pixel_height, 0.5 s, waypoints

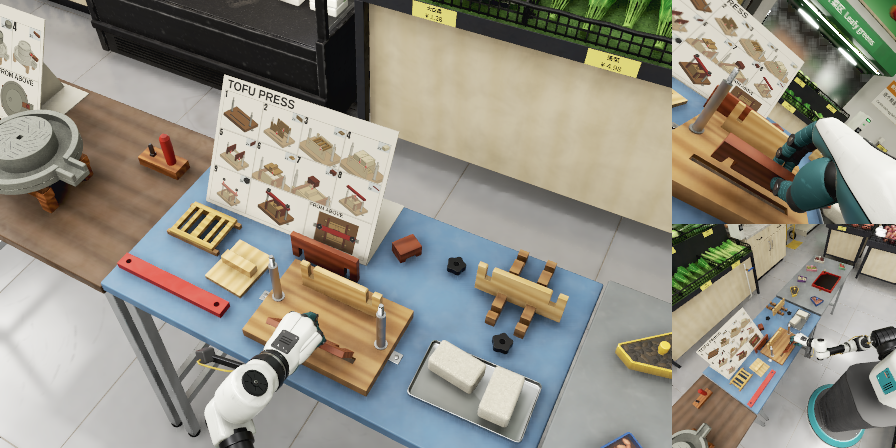R -106 1121 683, 24 87 43, 44 -49 75, 7, tips 15 37 124, 24 58 126, 7 59 125, -10 41 58, -21 41 53. Base. Camera 1228, -3 76 65, 100 4 0

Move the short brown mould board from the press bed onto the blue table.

R309320132460500522493t502519493i498489496m499490495r499500499l500501498 B500500500
